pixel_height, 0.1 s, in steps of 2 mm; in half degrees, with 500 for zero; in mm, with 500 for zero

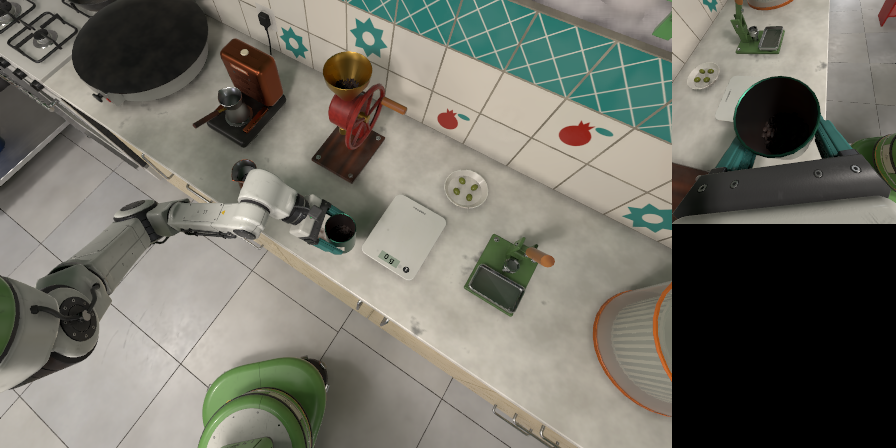R -22 742 241, 71 67 -22, -30 0 -96, 72. Camera 1810, -4 94 34, 100 4 0

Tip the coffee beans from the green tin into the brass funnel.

R341218558497486502484
